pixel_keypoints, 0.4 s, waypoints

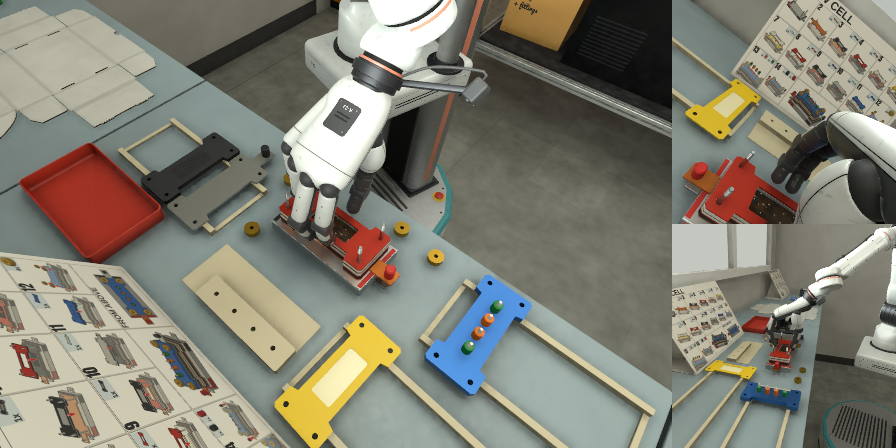R 4 -11 595, -4 59 80, -67 59 -46, 46, tips 21 33 177, 34 100 178, 9 100 178, -14 57 94, -30 56 84. Base. Camera 561, 2 -57 -82

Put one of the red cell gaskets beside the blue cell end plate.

R505407512515475508488511512t500500500i500499500m500499500r500500499l500500500 B500500500
